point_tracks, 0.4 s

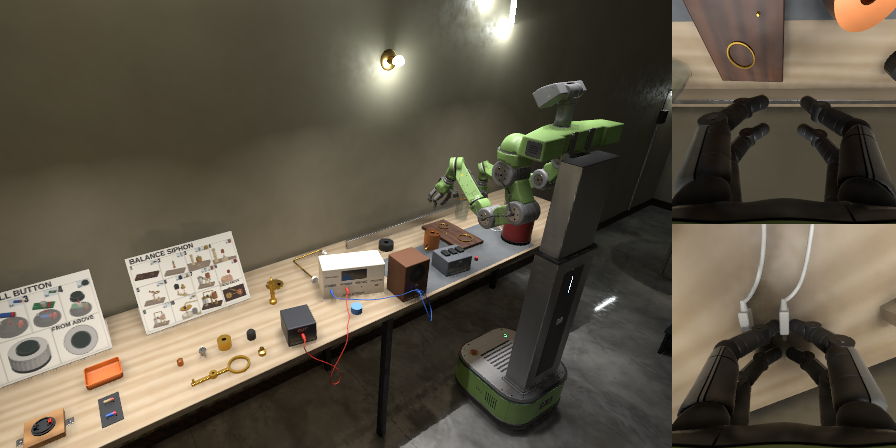R 886 -113 2572, 0 87 50, -100 1 -1, 7, tips 18 -11 147, 18 13 147, -18 9 147, -18 -10 147. L 529 -118 2163, -21 65 73, -86 24 -45, 34, tips 19 25 147, 18 -25 147, -18 -25 146, -18 25 147. Base. Camera 1085, -1 -89 -45
0: (480.1, 187.4, 2.512)
1: (479.0, 204.8, 2.572)
2: (474.6, 204.9, 2.572)
3: (0.018, -0.011, 0.147)
4: (0.018, 0.013, 0.147)
5: (-0.018, 0.009, 0.147)
6: (-0.018, -0.010, 0.147)
10: (444.9, 184.3, 2.074)
11: (431.8, 201.7, 2.150)
12: (439.5, 199.6, 2.175)
13: (0.019, 0.025, 0.147)
14: (0.018, -0.025, 0.147)
15: (-0.018, -0.025, 0.146)
16: (-0.018, 0.025, 0.147)
base: (0.000, 0.000, 0.000)

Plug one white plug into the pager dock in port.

0: (480.4, 185.3, 2.507)
1: (478.7, 202.8, 2.567)
2: (475.4, 202.9, 2.567)
3: (0.018, 0.004, 0.141)
4: (0.018, -0.008, 0.137)
5: (-0.018, -0.011, 0.137)
6: (-0.018, 0.010, 0.137)
10: (443.5, 182.8, 2.089)
11: (433.5, 200.0, 2.175)
12: (441.4, 196.4, 2.194)
14: (0.018, -0.025, 0.146)
15: (-0.018, -0.026, 0.146)
16: (-0.018, 0.025, 0.146)
